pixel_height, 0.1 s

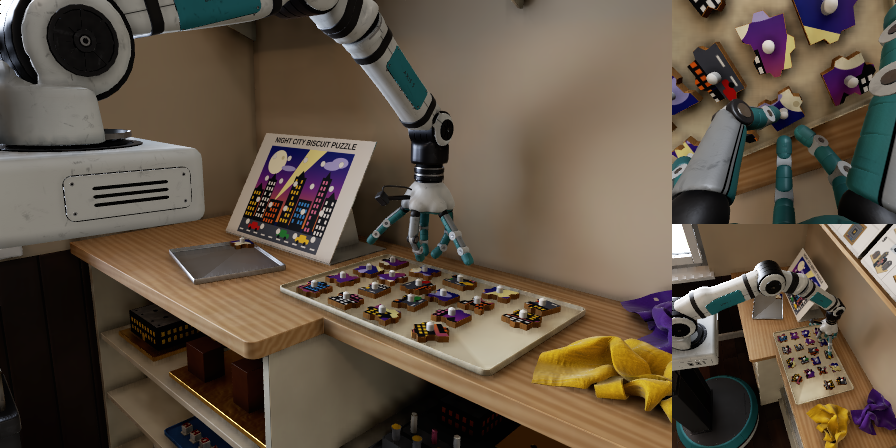R 185 317 1080, 0 100 0, 64 0 77, 24, tips 0 -20 147, 113 -36 129, 12 16 146, -12 16 147, -112 -36 130. Base. Camera 371, 0 23 97, 100 0 0

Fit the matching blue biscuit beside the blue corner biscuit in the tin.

R424252053500500500499i500500500m500500500r500500499l501500501 B500500500
